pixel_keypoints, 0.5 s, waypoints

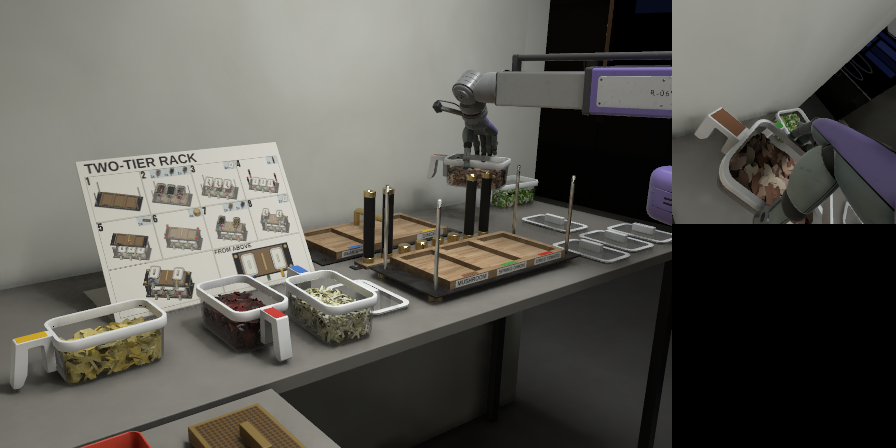R 368 -169 1743, 0 96 27, 49 -24 84, 93, tips 16 -7 123, 21 106 116, 4 105 122, -13 108 119, -28 99 100. Base. Camera 1274, 0 -96 -27

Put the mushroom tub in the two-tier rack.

R640282484639356482635349485t496538499i499485504m501483501r501491503l500500500 B500500500
